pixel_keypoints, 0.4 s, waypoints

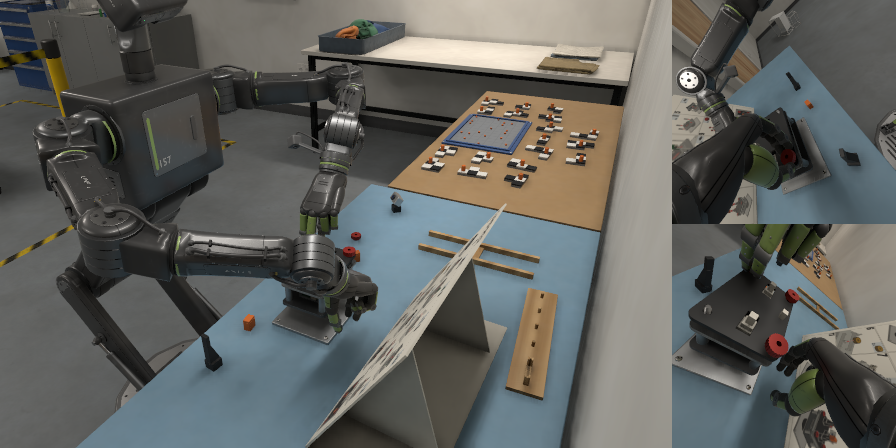R 17 175 932, 2 87 50, 58 -42 70, 29, tips 15 25 125, 24 69 126, 6 69 126, -10 40 66, -21 39 60. L -38 30 1039, 3 87 50, 40 -47 79, 18, tips 14 -31 124, 24 -63 125, 6 -64 125, -10 -43 55, -22 -42 51. Base. Camera 673, -2 -87 -50

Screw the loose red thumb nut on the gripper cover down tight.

R508560500501651500516629500t500500500i500500500m500500500r500500500l499500500 L478442500485518490477523508t500492498i499506499m500504499r500501500l500500500 B500500500
